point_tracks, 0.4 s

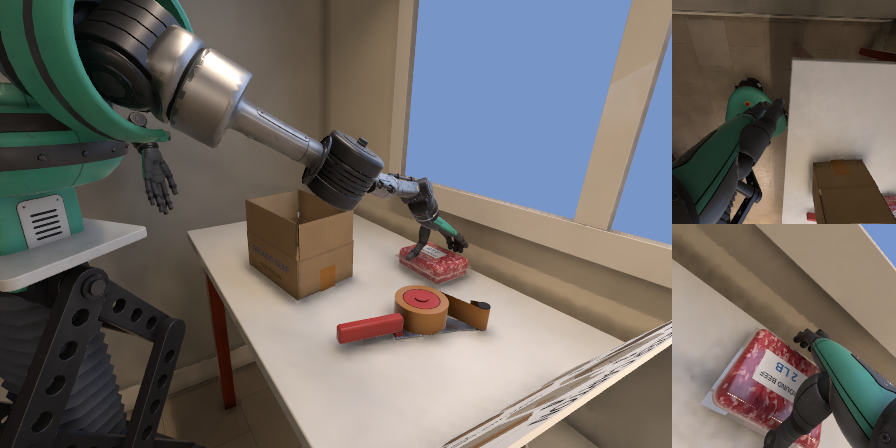R 257 89 917, -5 95 32, 85 -12 51, 96, tips 15 -36 106, 21 130 107, 4 131 108, -12 131 105, -31 125 83. L -470 -123 1029, 87 45 -18, 39 -87 -30, 29, tips 55 -104 74, 26 -143 97, 4 -153 102, -17 -142 101, -40 -123 85. Base. Camera 435, 1 -94 -34
0: (436.5, 213.6, 0.879)
1: (414.2, 259.7, 0.887)
2: (444.5, 252.3, 0.947)
3: (0.015, -0.036, 0.106)
4: (0.021, 0.130, 0.107)
5: (0.004, 0.131, 0.108)
6: (-0.012, 0.131, 0.105)
7: (-0.031, 0.125, 0.083)
10: (149.8, 166.0, 1.050)
11: (182.5, 175.2, 1.022)
12: (178.5, 189.9, 1.036)
13: (0.055, -0.104, 0.074)
14: (0.026, -0.143, 0.097)
15: (0.004, -0.153, 0.102)
16: (-0.017, -0.142, 0.101)
17: (-0.040, -0.123, 0.085)
base: (0.000, 0.000, 0.000)

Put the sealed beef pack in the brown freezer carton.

0: (436.2, 214.6, 0.880)
1: (414.1, 260.7, 0.888)
2: (444.5, 253.1, 0.947)
3: (0.014, -0.036, 0.106)
4: (0.021, 0.130, 0.106)
5: (0.004, 0.130, 0.108)
10: (149.7, 166.0, 1.050)
11: (182.3, 175.2, 1.021)
12: (178.3, 189.9, 1.036)
16: (-0.018, -0.145, 0.097)
17: (-0.040, -0.122, 0.086)
